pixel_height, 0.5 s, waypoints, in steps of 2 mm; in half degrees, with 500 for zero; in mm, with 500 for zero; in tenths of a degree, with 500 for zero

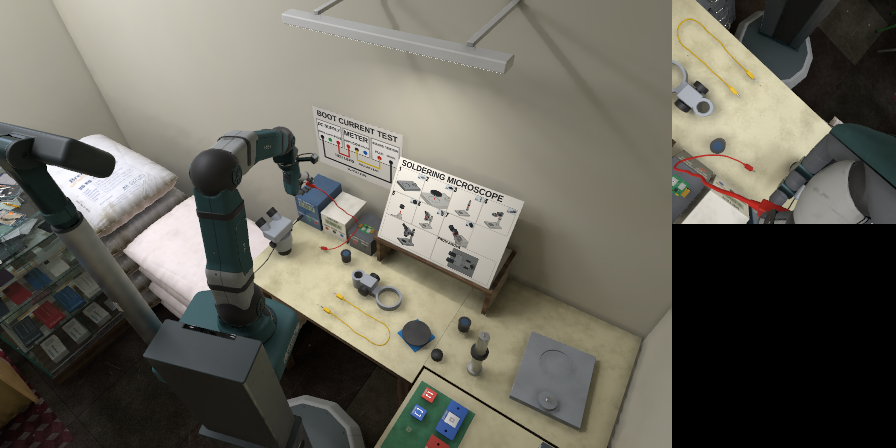R -171 911 1053, 43 67 61, -48 74 -47, 1, tips 16 35 125, 16 57 126, 7 45 62. Base. Camera 2156, -7 72 69, 100 9 0

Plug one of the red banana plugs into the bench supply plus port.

R310188618500501500499t500510497i501491497m500500500 B500500500
